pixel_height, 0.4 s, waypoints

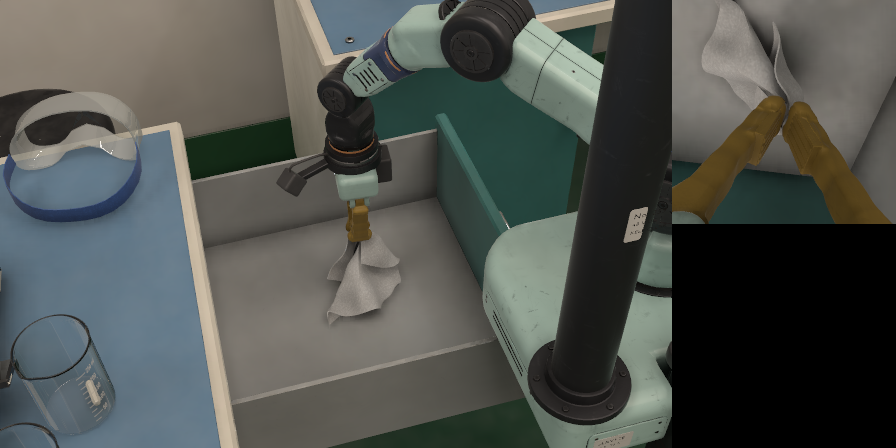R -30 797 786, 0 100 -1, -14 1 99, 2. Camera 889, -5 71 70, 100 7 0

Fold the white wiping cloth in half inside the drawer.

R354225079501498500498
